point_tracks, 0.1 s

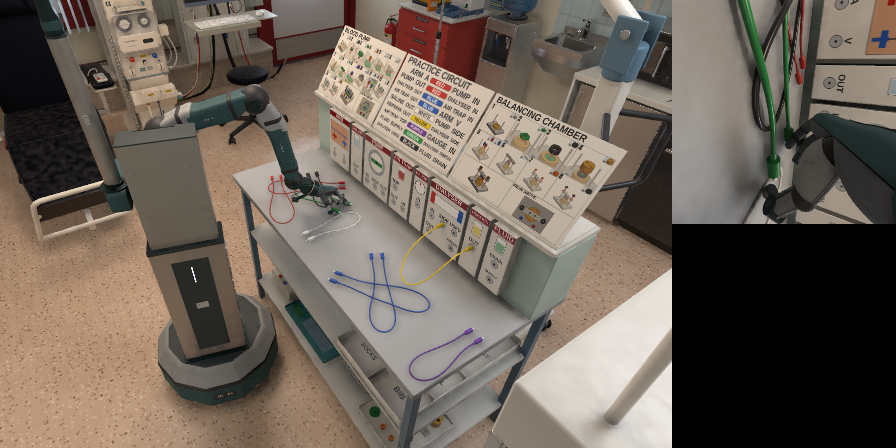R 19 -60 1816, 60 80 9, 60 -52 61, 39, tips 15 9 116, 15 84 117, 6 43 75. Base. Camera 1978, 0 -77 -64
0: (322.1, 185.1, 1.805)
1: (335.3, 212.1, 1.797)
2: (343.8, 205.0, 1.834)
3: (0.015, 0.009, 0.116)
4: (0.015, 0.084, 0.117)
5: (0.006, 0.043, 0.075)
base: (0.000, 0.000, 0.000)

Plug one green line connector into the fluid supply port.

0: (322.0, 185.2, 1.805)
1: (335.3, 212.2, 1.798)
2: (343.7, 205.1, 1.834)
3: (0.015, 0.010, 0.116)
4: (0.016, 0.084, 0.116)
